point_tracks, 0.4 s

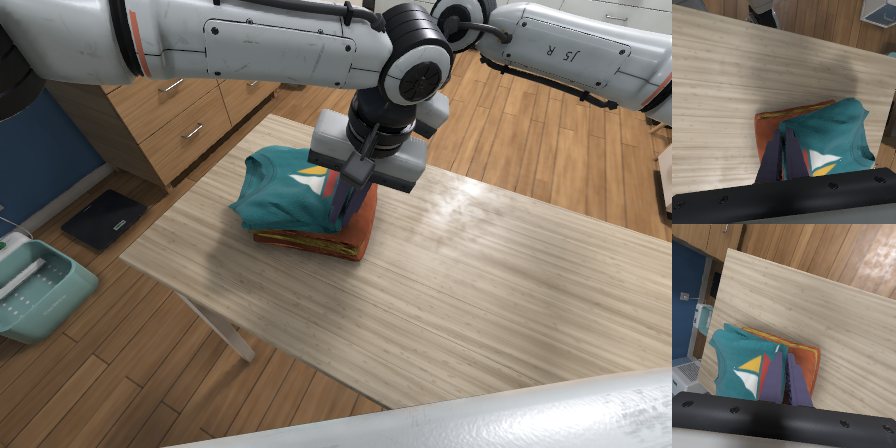R 38 -115 555, -41 45 79, 89 39 23, 7. L 8 -15 483, -21 50 84, -96 -29 -7, 7. Base. Head -8 54. Camera 1278, 0 -59 -81
0: (393.3, 108.6, 0.459)
1: (349.4, 155.3, 0.551)
2: (362.6, 161.9, 0.558)
10: (361.2, 162.9, 0.381)
11: (331.6, 211.1, 0.482)
12: (348.1, 216.1, 0.484)
base: (0.000, 0.000, 0.000)
head: (-0.138, 0.941)

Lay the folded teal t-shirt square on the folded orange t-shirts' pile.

0: (398.6, 113.9, 0.465)
1: (354.3, 159.3, 0.557)
2: (367.4, 165.9, 0.563)
10: (369.0, 170.0, 0.389)
11: (339.7, 216.4, 0.489)
12: (354.3, 220.7, 0.491)
